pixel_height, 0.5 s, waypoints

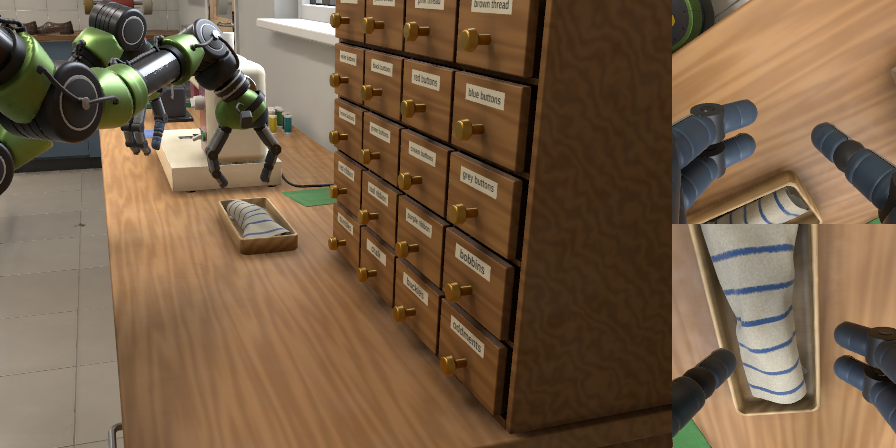R -160 320 1266, 0 100 1, -95 1 -31, 60, tips 0 -38 145, 12 38 146, -12 38 146. L -357 290 1387, 0 100 0, 31 0 95, 33, tips 0 26 146, 12 -25 147, -12 -25 146. Base. Camera 426, 0 31 95, 100 -1 0

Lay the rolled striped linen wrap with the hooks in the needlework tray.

R228159137500500500504t500498500i500501500m500501500 L147143136500500500499t500500500i500500500m500500500 B500500500
